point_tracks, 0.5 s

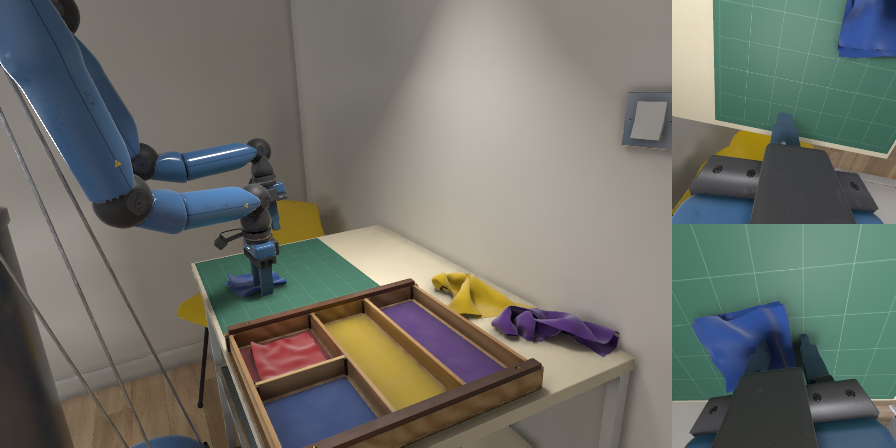R -182 153 1132, 4 94 35, 50 29 -82, 44. L -179 5 1351, 20 96 20, -90 26 -34, 0. Base. Camera 1286, -7 -95 -31
0: (257.2, 240.0, 1.090)
1: (257.4, 279.5, 1.158)
2: (266.8, 289.7, 1.105)
10: (265.4, 185.4, 1.327)
11: (271.6, 225.7, 1.347)
12: (278.0, 223.9, 1.354)
base: (0.000, 0.000, 0.000)

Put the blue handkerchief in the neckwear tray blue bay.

0: (256.7, 240.0, 1.094)
1: (257.5, 280.2, 1.158)
2: (265.6, 288.7, 1.114)
10: (265.6, 185.4, 1.327)
11: (271.7, 225.7, 1.348)
12: (278.1, 224.0, 1.355)
